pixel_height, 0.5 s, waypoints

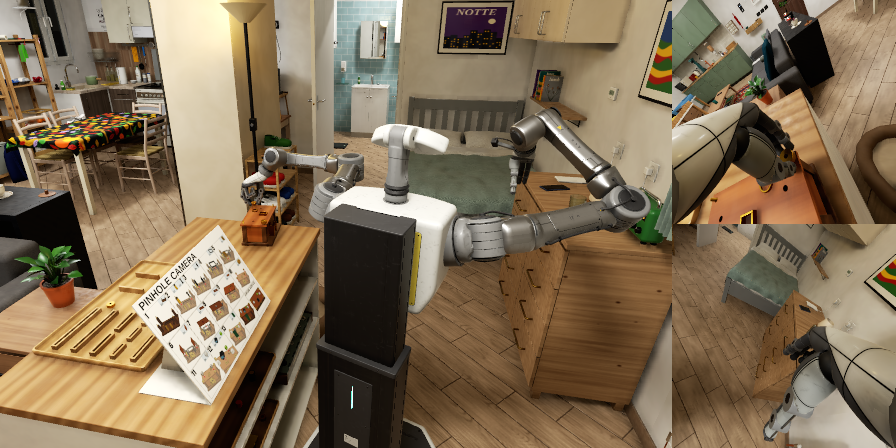R 610 482 1350, 0 100 0, 49 0 87, 104, tips 9 -10 133, 25 112 135, 7 113 135, -11 113 131. L -357 687 1700, 1 100 1, 100 -1 1, 16, tips 16 -34 134, 26 -66 136, 7 -67 136, -11 -47 60. Base. Camera 808, 0 42 91, 100 0 0

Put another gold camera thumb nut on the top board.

R513184327500500500500 L253201121500595501485t500486496i498511497m500506498 B500500500
